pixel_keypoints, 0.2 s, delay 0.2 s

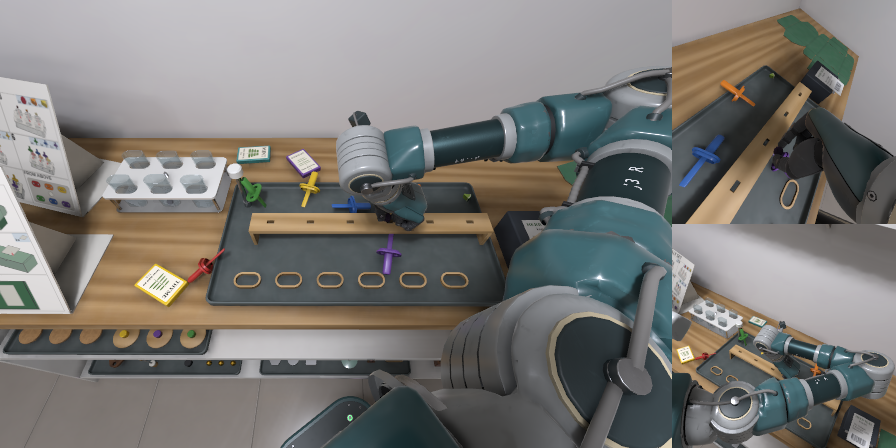R 107 -16 596, -15 45 88, 98 -6 20, 4, tips 15 32 125, 16 59 126, 7 43 69, -9 41 61, -21 40 55. Base. Head -34 54. Camera 1476, 0 -58 -82

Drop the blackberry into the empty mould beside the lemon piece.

R530408507508466499516463502t500506499i501495498m500500500r500500500l500500501 B500500500
